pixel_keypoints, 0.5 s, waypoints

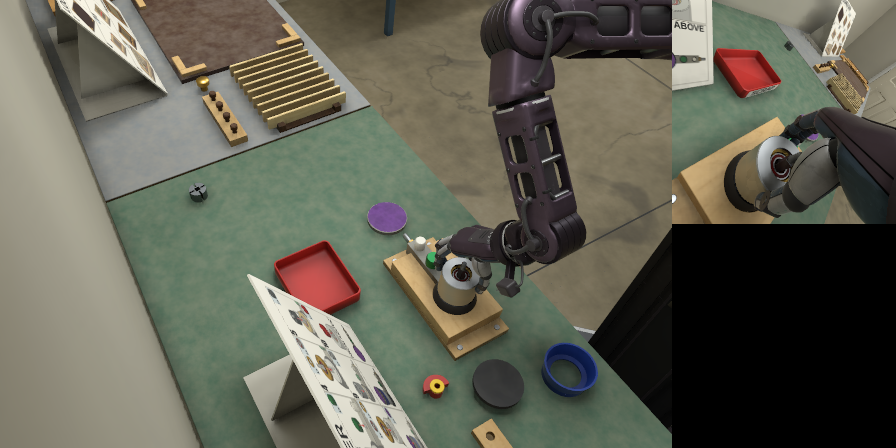R 199 82 911, 0 63 78, -74 -52 42, 59, tips 13 4 104, 20 75 105, 5 76 105, -8 34 55, -18 33 50. Base. Camera 861, 0 -63 -78

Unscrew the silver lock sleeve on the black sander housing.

R636506501642576519604575484t500512500i500494500m500494500r500500496l501500496 B500500500
